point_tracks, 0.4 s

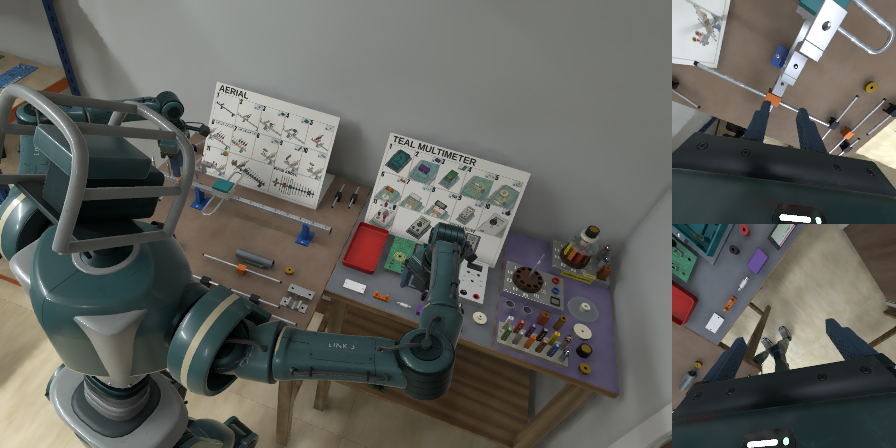R 199 177 1091, -11 70 71, 58 62 -52, 110. L -462 -166 1390, -11 70 71, -9 70 -71, 37. Base. Camera 1056, 11 -70 -71
0: (434.8, 266.6, 1.006)
1: (402.6, 280.1, 1.125)
2: (440.8, 319.9, 1.057)
10: (173.0, 133.0, 1.305)
11: (175.2, 172.9, 1.370)
12: (181.5, 161.0, 1.410)
base: (0.000, 0.000, 0.000)

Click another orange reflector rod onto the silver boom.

0: (434.8, 266.7, 1.006)
1: (402.6, 280.3, 1.125)
2: (440.8, 320.0, 1.057)
10: (178.9, 147.0, 1.265)
11: (183.9, 187.7, 1.331)
12: (184.0, 174.9, 1.369)
